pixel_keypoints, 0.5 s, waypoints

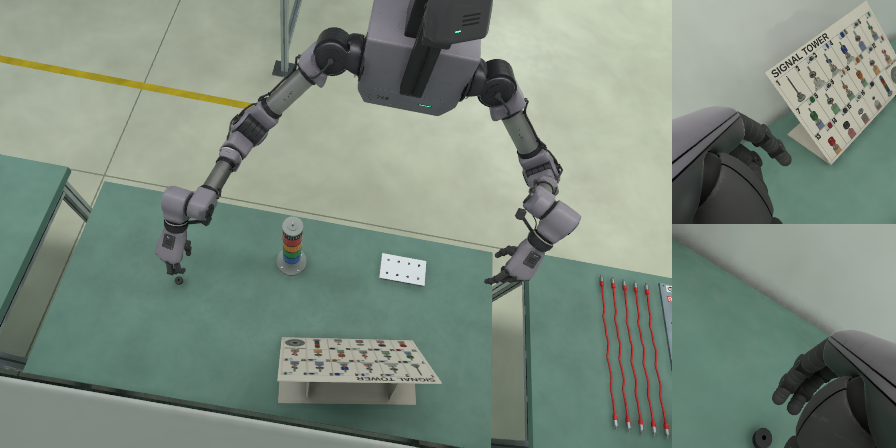R -457 111 1354, -6 40 91, -30 87 -40, 38, tips 15 20 124, 23 72 125, 5 73 125, -11 40 66, -27 38 59. L 440 124 1244, -32 27 91, 38 -84 39, 48, tips 15 -3 124, 24 -90 126, 5 -43 74, -11 -40 66, -27 -38 59. Base. Camera 1452, 10 -40 -91

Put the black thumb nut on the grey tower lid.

R318546533334552531321579529t500500500i500500500m500500500r500500500l500500500 L687552500660547501654583499t500500500i500500500m500500500r500500499l500500500
